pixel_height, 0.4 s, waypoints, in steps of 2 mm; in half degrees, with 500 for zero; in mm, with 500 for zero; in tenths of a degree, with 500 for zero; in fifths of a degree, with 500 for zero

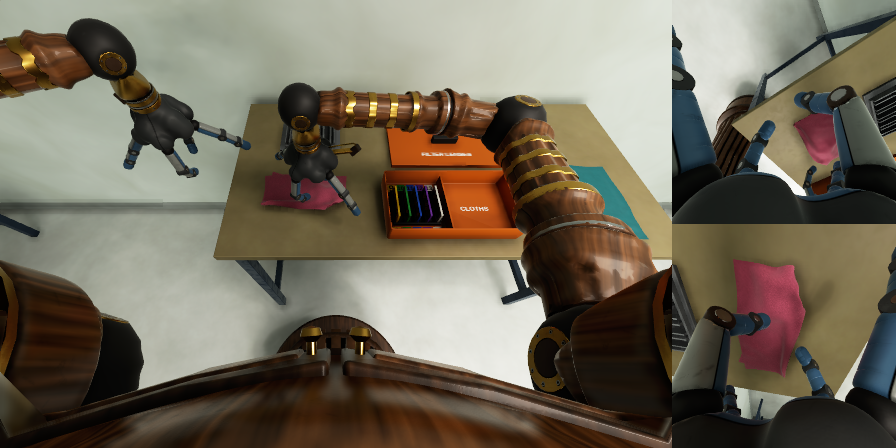R -57 587 448, 3 99 12, -63 11 -77, 60, tips 0 -40 179, 146 0 157, 0 40 179, -146 0 158. L -378 502 470, -2 99 12, -23 -12 97, 48, tips 0 34 179, 147 0 157, 0 -34 179, -145 0 158. Base. Head 0 61. Camera 1531, 0 88 48, 100 0 0

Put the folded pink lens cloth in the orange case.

R306179470494566506500t500501501i500500500m500500500r500500500 L174143533492500499500i500500500m500500500r500500500 B500500500
